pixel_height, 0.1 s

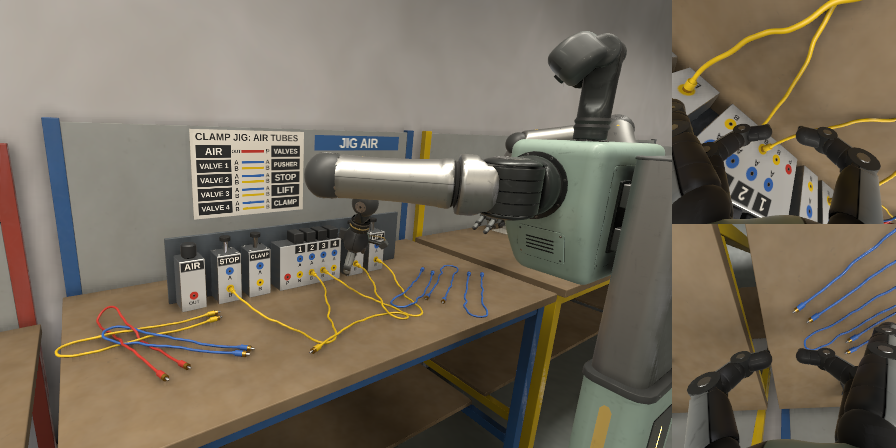R 604 343 1381, -4 100 7, -83 1 -56, 24, tips 0 -22 129, 23 100 132, 0 20 130, -23 99 132. L 56 432 1147, -15 95 26, -24 22 -94, 24, tips 0 22 129, 23 -103 129, 0 -20 131, -23 -102 130. Base. Camera 527, 1 25 97, 100 -4 0

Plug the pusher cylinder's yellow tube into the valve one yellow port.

R495227184500500500501t500500500i500504497m500500500r500504496 L343274096495470501500t500500500m500500500r500497497 B500500500
